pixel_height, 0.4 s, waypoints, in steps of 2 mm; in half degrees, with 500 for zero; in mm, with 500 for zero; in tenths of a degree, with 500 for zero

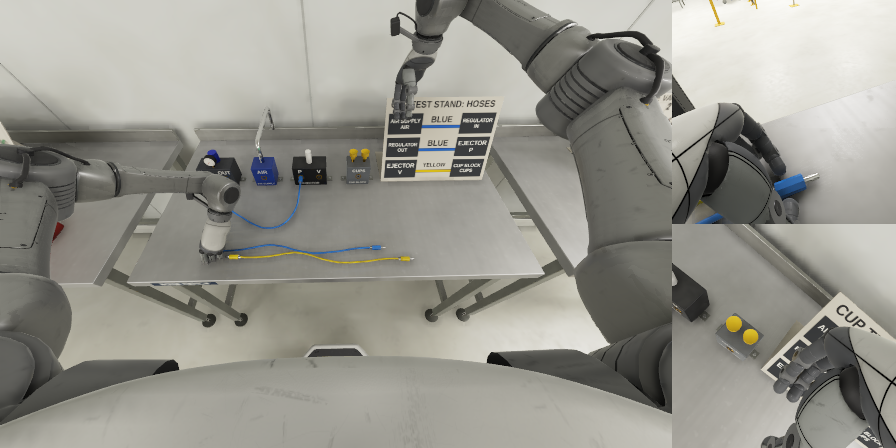R 188 340 601, 3 86 -51, -6 51 86, 43, tips 14 21 134, 25 80 135, 7 80 135, -11 81 131. L -414 663 344, -39 92 7, -3 -9 100, 14, tips 16 -29 122, 19 -71 122, 7 -47 80, -11 -44 71. Base. Camera 1506, 0 82 57, 100 0 0

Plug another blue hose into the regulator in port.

R402113583500500500500t500500500i500499500m500499500r500499500 L211251420500500501495t501495500i500502502m500500500r500500500 B500500500
